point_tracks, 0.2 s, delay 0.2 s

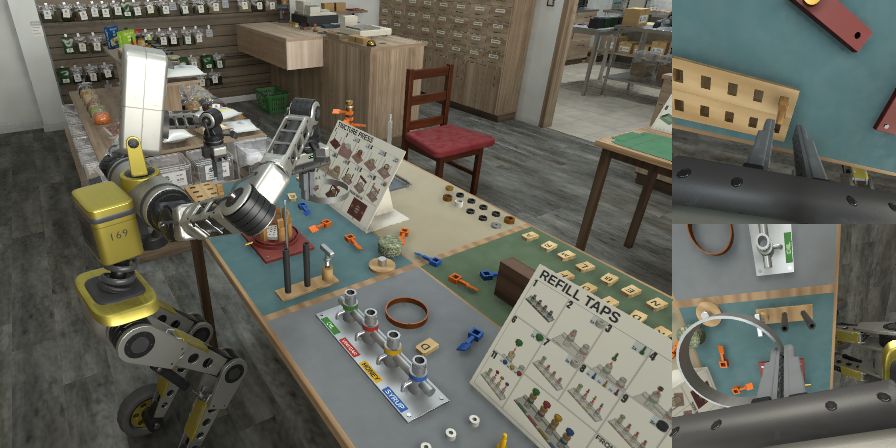R -72 -75 1218, 0 88 48, -79 30 -54, 3. L -424 -175 1747, 0 88 48, 53 41 -74, 23. Base. Camera 817, 0 -88 -48
0: (304.8, 147.6, 1.160)
1: (309.9, 191.9, 1.224)
2: (302.5, 194.3, 1.212)
10: (213.4, 142.5, 1.690)
11: (219.5, 176.4, 1.731)
12: (215.3, 172.4, 1.763)
base: (0.000, 0.000, 0.000)

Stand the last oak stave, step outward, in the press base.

0: (304.7, 147.5, 1.160)
1: (309.5, 191.9, 1.223)
2: (302.9, 194.0, 1.212)
10: (213.9, 152.0, 1.709)
11: (219.8, 185.3, 1.751)
12: (215.9, 181.1, 1.783)
